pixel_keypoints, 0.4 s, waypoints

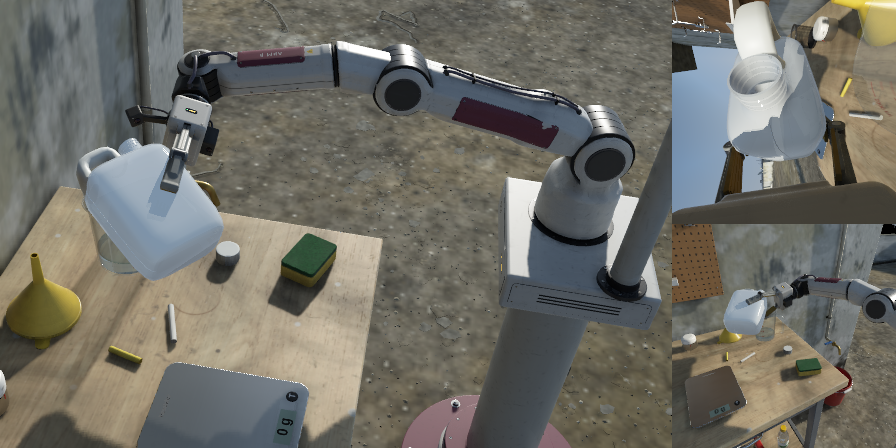R -256 -32 1291, -10 78 -62, -31 56 76, 90. Camera 1033, 9 -76 -64

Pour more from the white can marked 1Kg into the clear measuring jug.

R345394510332433508329503494
